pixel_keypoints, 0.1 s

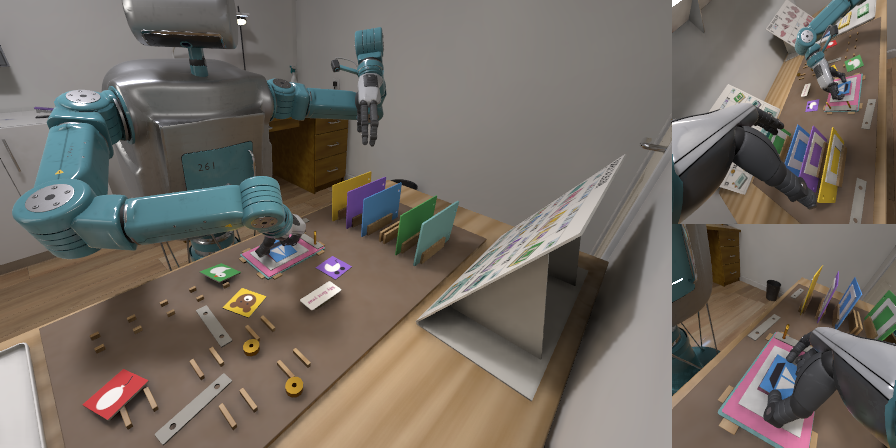R -132 56 689, -39 65 65, 69 -27 67, 32, tips 15 14 110, 16 78 111, 6 45 63. L 70 -229 770, -4 86 51, -9 -51 85, 96, tips 15 12 123, 21 -106 124, 4 -106 125. Base. Camera 1230, 4 -86 -52

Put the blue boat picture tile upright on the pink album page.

R457480498435538505448530491t500502500i500499500m500500500 L531287500 B500500500
